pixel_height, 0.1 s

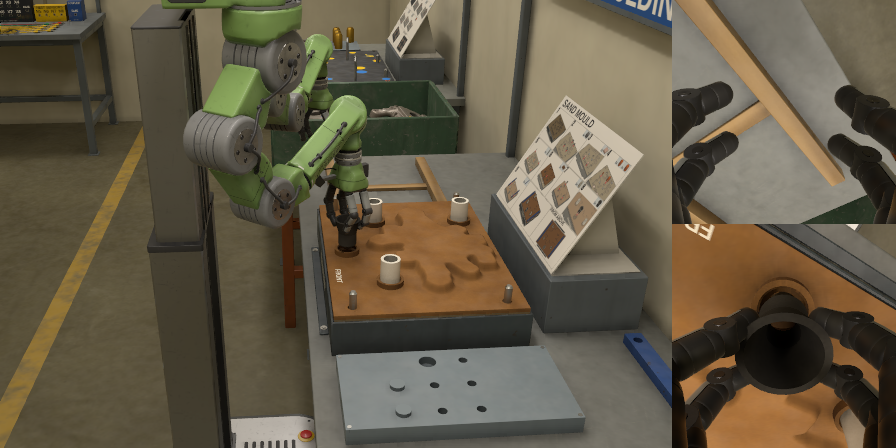R 25 722 1506, 0 100 0, -57 0 82, 29, tips 19 -22 145, 18 23 145, -18 23 145, -18 -23 145. L -53 699 2034, 0 100 0, -84 0 54, 63, tips 18 39 146, 18 -40 146, -18 -39 146, -18 39 147. Base. Camera 891, 0 43 90, 100 0 0

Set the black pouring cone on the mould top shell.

R346223166500500500485t499531484i502455472m502455473r502545474 L317137192500500500501t500500500i500499500m500500500r500501500 B500500500
